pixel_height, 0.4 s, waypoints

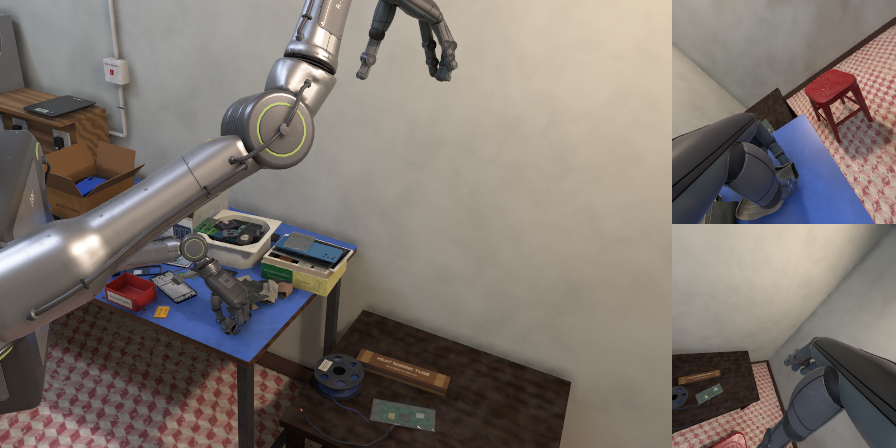R 126 236 982, 0 100 0, 95 0 32, 114, tips 18 -13 147, 25 124 148, 5 125 149, -15 125 145, -33 123 122. L -222 1036 1260, 2 100 -1, -92 2 39, 9, tips 18 -37 148, 18 -74 149, 8 -52 88, -12 -48 79, -25 -47 71. Camera 1054, 3 48 88, 100 -7 0

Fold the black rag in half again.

R400069818500500500500 L227326018493500483492t500495500i501508500m499500501r500500499l500500500
